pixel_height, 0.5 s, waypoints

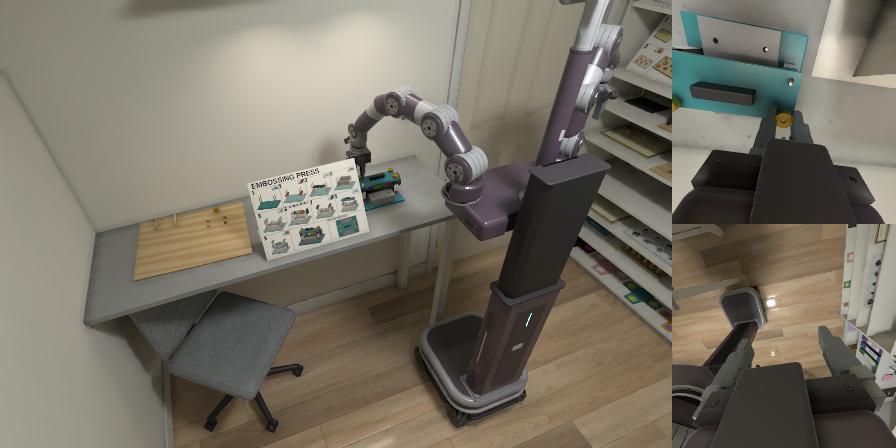R 935 765 1475, 1 100 0, 94 -1 34, 94. L 46 978 1463, -1 100 0, -95 -1 -30, 23. Base. Camera 1094, -3 65 76, 100 5 0

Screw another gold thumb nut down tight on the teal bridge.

R585118329500500501500 L358175116500560500496 B500500500
